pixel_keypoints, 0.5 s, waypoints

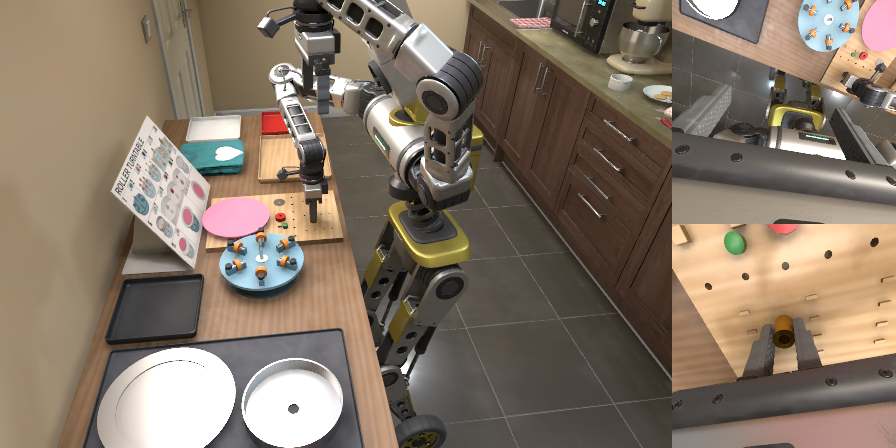R -68 -30 1492, 0 80 60, -12 -60 79, 22. L -39 -243 939, 0 80 60, -27 -58 77, 110. Base. Camera 921, 0 -80 -60

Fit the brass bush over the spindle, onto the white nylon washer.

R467413455469472460469463456 B500500500
